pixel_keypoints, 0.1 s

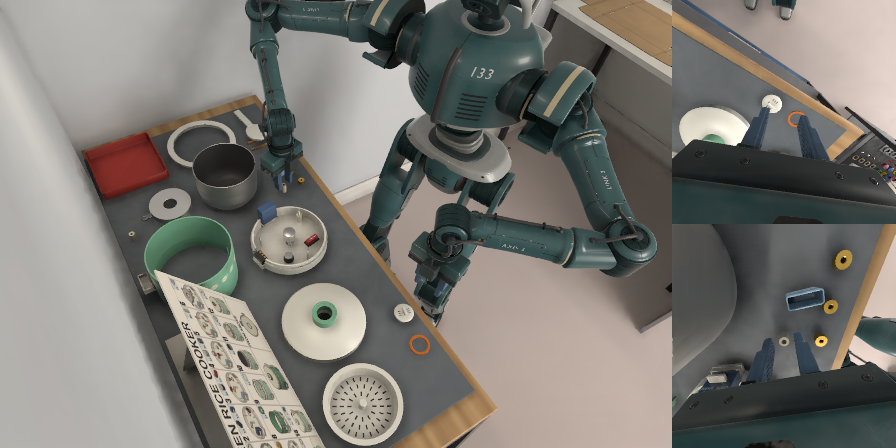R -143 -116 1341, -5 61 79, 65 -59 49, 28. L 199 127 1052, -5 61 79, 76 54 -36, 40. Base. Camera 1046, 5 -61 -79

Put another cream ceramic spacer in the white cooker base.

R445392506441447506453432506 L604540500603599500580575500 B500500500
